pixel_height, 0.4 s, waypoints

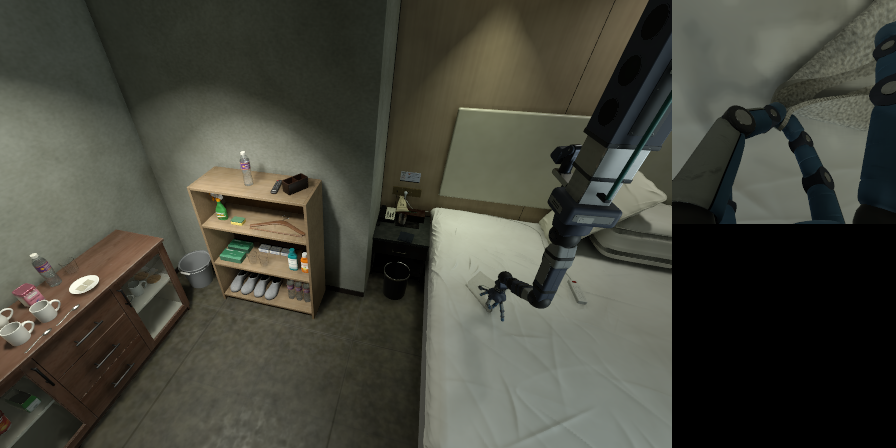R 932 1489 1170, 0 100 0, 96 0 27, 0, tips 0 -8 148, 95 0 143, -1 6 148, -96 0 143. Base. Camera 1529, 0 60 80, 100 0 0

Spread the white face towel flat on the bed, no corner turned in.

R493307044500500500500t500531477i494500502m500459464r506500503
